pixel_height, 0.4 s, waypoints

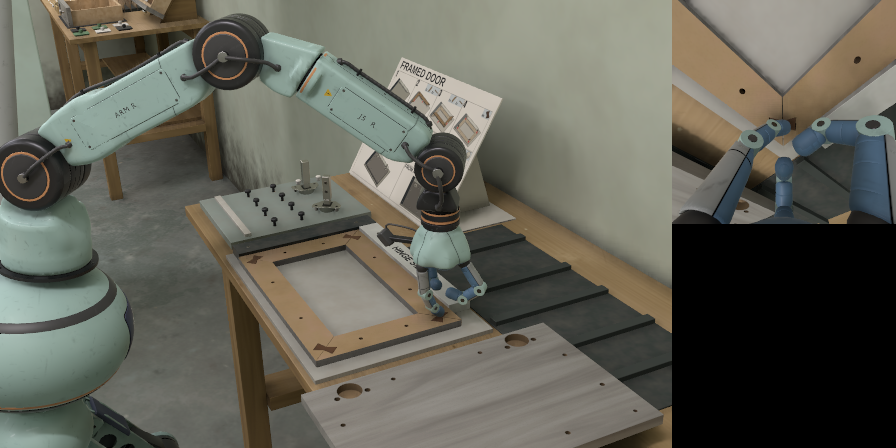R 131 681 1154, -1 100 1, 79 0 61, 9, tips 0 0 147, 16 9 108, -16 9 108. Base. Camera 699, -2 41 91, 100 5 0

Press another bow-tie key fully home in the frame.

R438311010500500500501t500497502i500500500m500500500 B500500500
